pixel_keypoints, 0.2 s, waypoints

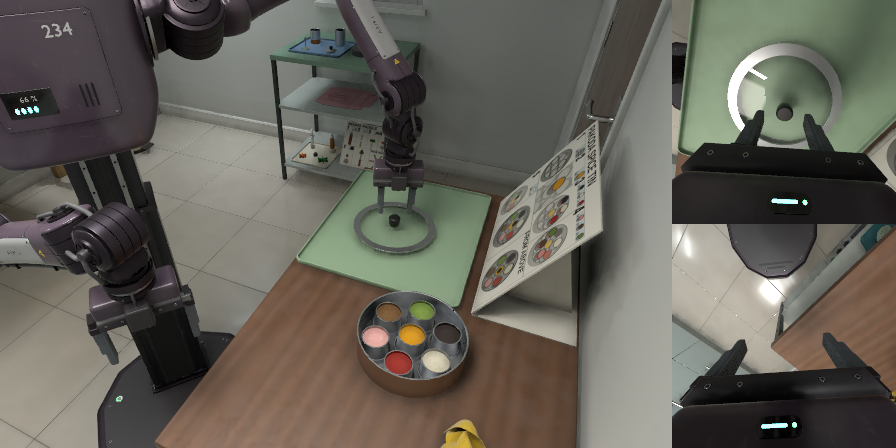R -278 179 683, 1 79 61, 91 -27 33, 110. L 141 -39 1061, 1 79 61, 100 3 -5, 56. Base. Camera 689, -1 -79 -61

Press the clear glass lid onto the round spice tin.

R297590500274695500362650500 L562420512574485511542484512 B500500500
